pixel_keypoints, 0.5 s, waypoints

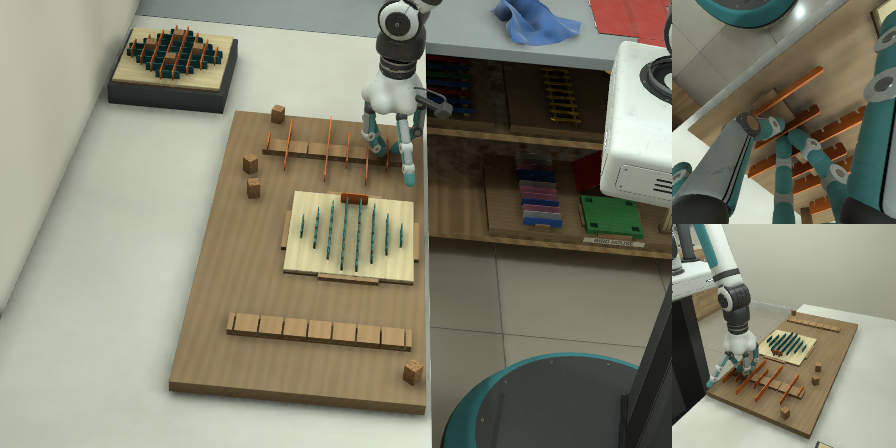R 88 -132 1798, -7 78 63, -100 -9 0, 9, tips 0 -13 147, 113 -37 129, 8 10 147, -8 10 147, -113 -37 129. Camera 1068, 7 -78 -63

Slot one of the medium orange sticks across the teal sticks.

R558293500556384500544382500t500505499i499501500m495492503r506492502l500499500
